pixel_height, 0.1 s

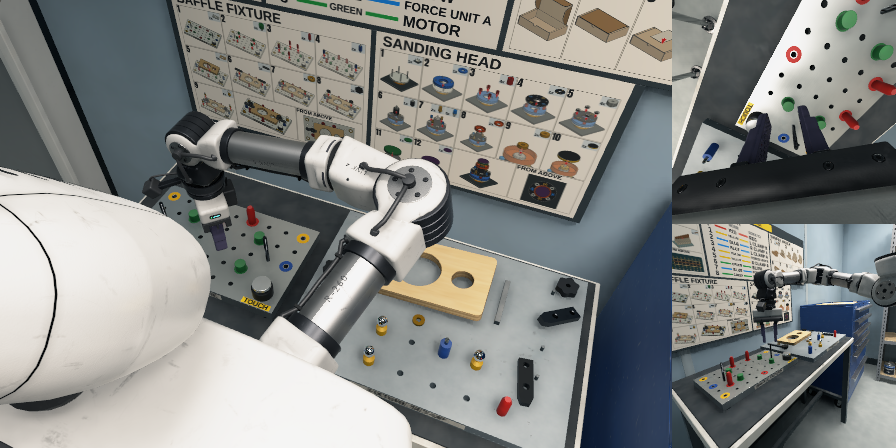R -218 745 652, 0 100 1, -38 -1 93, 34. Base. Camera 887, 0 74 67, 100 0 0

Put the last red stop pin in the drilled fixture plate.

R242246142499500500500 B500500500
